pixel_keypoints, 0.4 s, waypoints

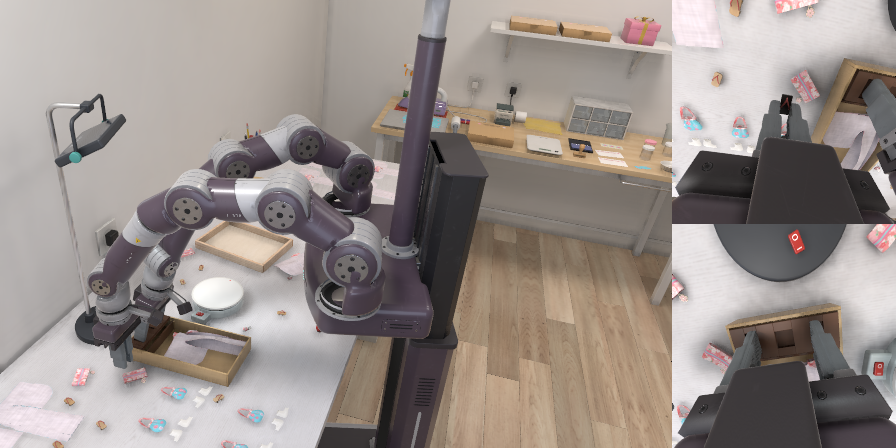R -465 255 1342, -32 78 54, 27 -47 84, 60. L -469 298 1192, -7 86 51, 26 -47 84, 11. Base. Camera 986, 7 -86 -51

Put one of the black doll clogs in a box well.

R320602501305667503321640498 L281636500291693498285705503 B501500501
